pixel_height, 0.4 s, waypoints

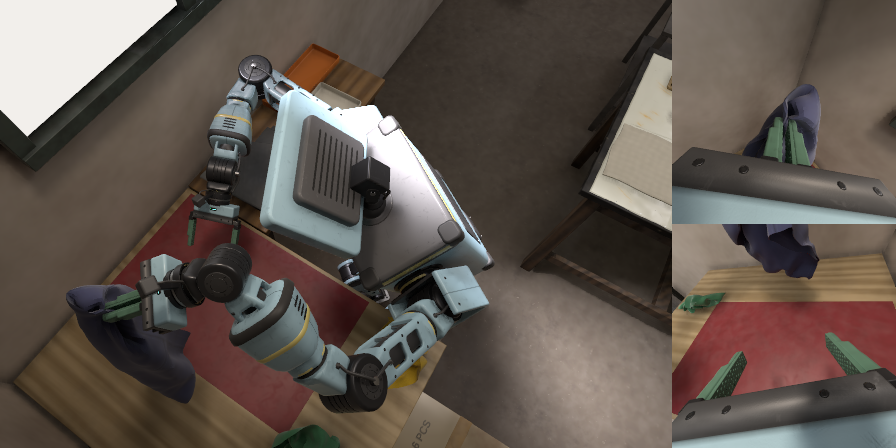R -344 1175 503, -18 59 -79, -97 1 23, 110. L -361 735 199, -92 33 -20, -22 0 98, 6. Base. Camera 1364, 0 90 44, 100 0 0

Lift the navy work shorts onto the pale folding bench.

R209245189498499501500 L109306643499501503498 B500500500
